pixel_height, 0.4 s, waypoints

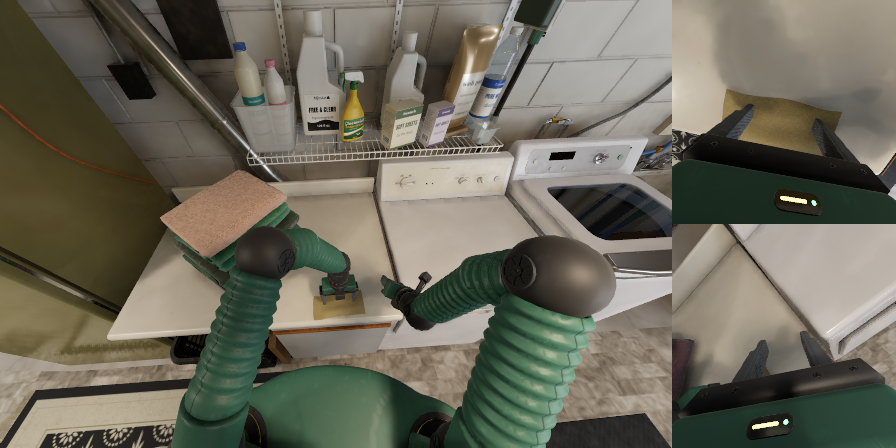R 186 734 361, -2 74 67, 91 29 -30, 56. L -3 823 341, 0 100 1, 99 0 11, 100. Base. Head 2 49. Camera 838, -1 75 66, 100 2 0

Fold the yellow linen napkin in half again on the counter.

R391282103 L339308013499502500501 B500500500
